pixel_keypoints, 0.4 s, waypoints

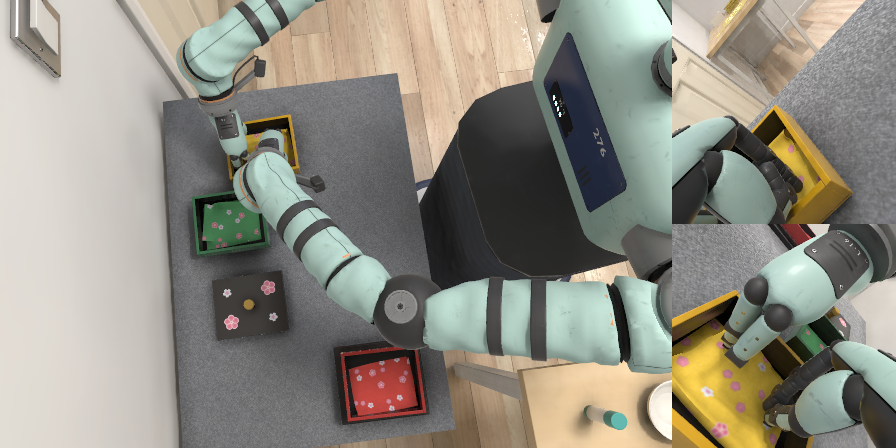R -170 -130 949, 2 21 98, 16 96 -21, 0, tips 12 36 105, 18 42 105, 3 41 105. L -104 -120 947, 2 20 98, 16 97 -21, 0, tips 18 -37 67, 15 -40 104, 5 -37 63. Base. Camera 918, -2 -21 -98

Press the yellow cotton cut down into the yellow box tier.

R394356501t501503499i499496498m500499499 L436366501t500500500i500501500m500500501 B500500500
